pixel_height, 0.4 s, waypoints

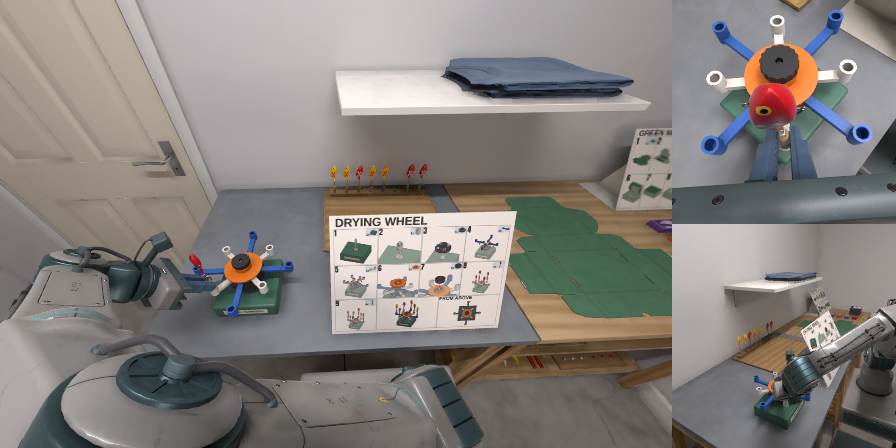R -293 475 299, 41 79 46, 74 0 -67, 11. Base. Camera 616, 0 69 72, 100 0 0

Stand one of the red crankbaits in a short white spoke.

R207283139499500500513 B500500500
